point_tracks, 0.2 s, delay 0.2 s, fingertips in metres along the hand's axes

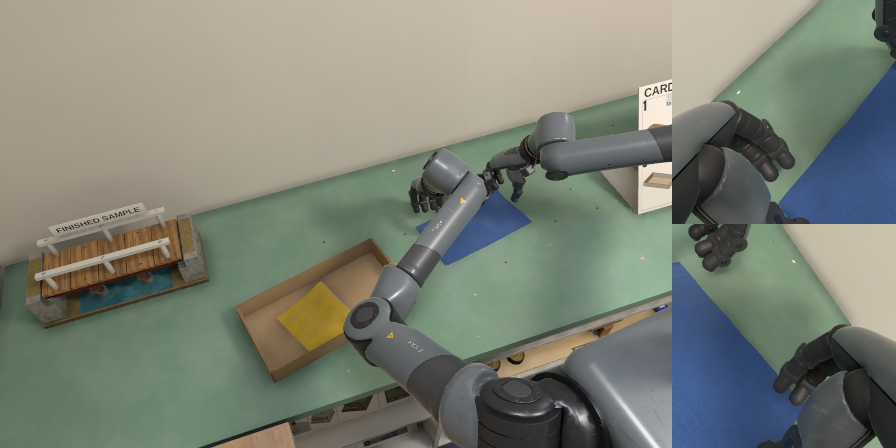R 399 -77 1279, 18 72 66, -67 -41 62, 43, tips 17 17 124, 26 77 124, 6 77 125, -15 76 121. L 228 -25 1251, 12 76 64, 21 61 -76, 43, tips 16 -17 123, 26 -77 124, 6 -77 125, -15 -77 121. Camera 1027, -7 -63 -77
0: (504.0, 149.6, 1.199)
1: (514.2, 195.6, 1.259)
2: (491.3, 185.9, 1.298)
3 thumb: (0.017, 0.017, 0.124)
4 index: (0.026, 0.077, 0.124)
5 middle: (0.006, 0.077, 0.125)
6 ring: (-0.015, 0.076, 0.121)
10: (432.9, 170.1, 1.174)
11: (437.8, 220.7, 1.227)
12: (428.3, 204.4, 1.275)
13 thumb: (0.016, -0.017, 0.123)
14 index: (0.026, -0.077, 0.124)
15 middle: (0.006, -0.077, 0.125)
16 ring: (-0.015, -0.077, 0.121)

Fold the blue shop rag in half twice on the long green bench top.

0: (513.3, 153.8, 1.176)
1: (523.1, 196.9, 1.246)
2: (496.8, 189.7, 1.276)
4 index: (0.027, 0.076, 0.124)
10: (435.4, 166.9, 1.166)
11: (433.6, 217.3, 1.225)
12: (431.2, 199.1, 1.271)
13 thumb: (0.017, -0.017, 0.123)
